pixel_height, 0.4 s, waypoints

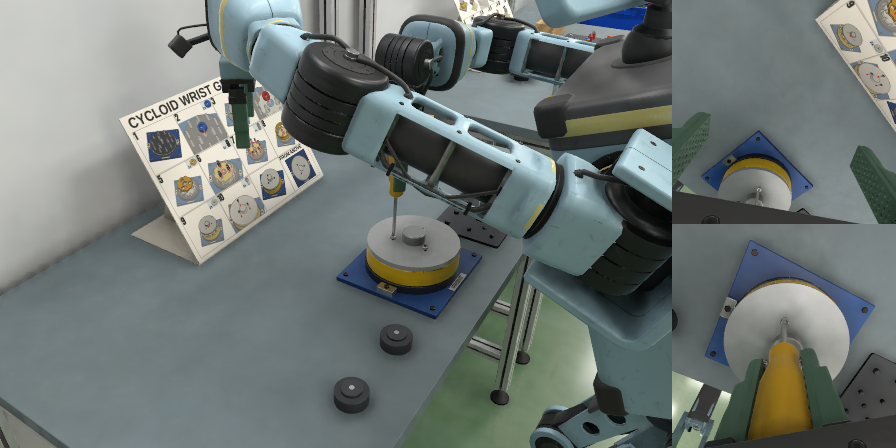R 103 496 907, 0 100 0, -11 0 99, 27. L -145 386 890, 0 100 0, -7 0 100, 110. Base. Camera 688, 0 54 84, 100 0 0

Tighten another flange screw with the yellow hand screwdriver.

R396181186500499500474 L244123302 B500500500
